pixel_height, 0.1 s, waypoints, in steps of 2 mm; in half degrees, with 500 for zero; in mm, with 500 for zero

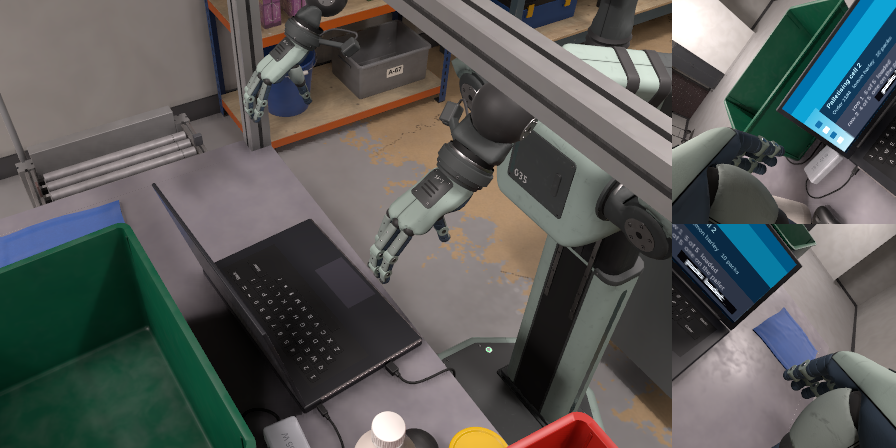R -95 676 975, 0 100 0, -87 0 -49, 81, tips 13 -10 103, 18 89 104, 3 90 105, -11 90 102. L 88 603 571, 0 100 0, 87 0 48, 81, tips 13 10 103, 18 -89 104, 3 -89 105, -11 -90 102. Camera 1932, 0 70 71, 100 0 0

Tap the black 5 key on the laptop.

Lt519487501i501494498m500495499r500498499
